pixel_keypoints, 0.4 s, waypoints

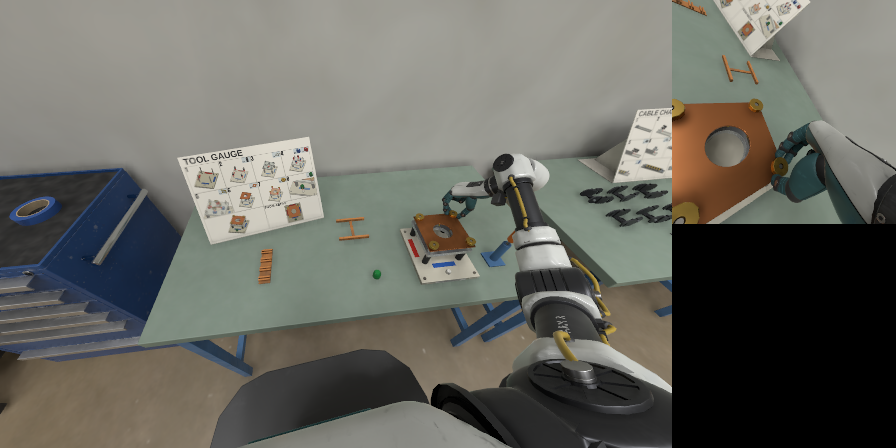R 393 -39 751, 0 66 75, -73 -51 45, 21, tips 14 27 124, 24 63 126, 6 62 125, -10 40 65, -21 40 59. Base. Head -12 48. Camera 1502, 0 -66 -75

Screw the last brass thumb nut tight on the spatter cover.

R631439499617486501614478497t505537484i497481492m499483492r500500495l501500496 B500500500
